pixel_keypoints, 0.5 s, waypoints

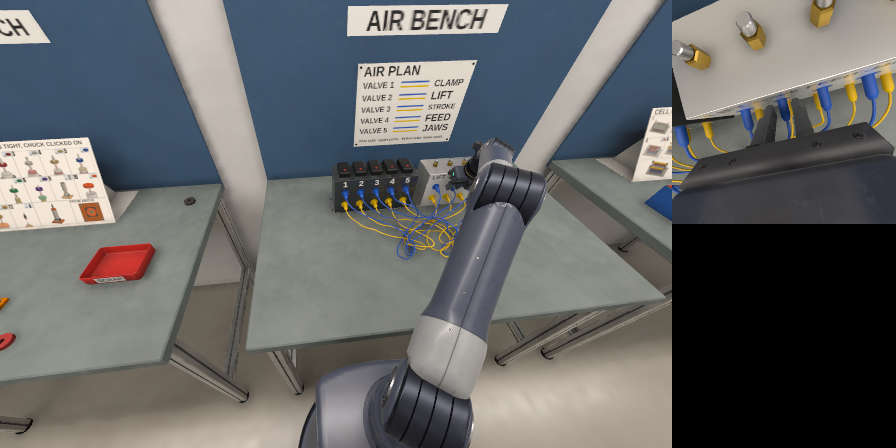R 429 -138 889, -5 25 97, 99 -8 8, 25. Base. Camera 657, 0 -69 -72

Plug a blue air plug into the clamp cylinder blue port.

R639417473609441475628440478 B500500500
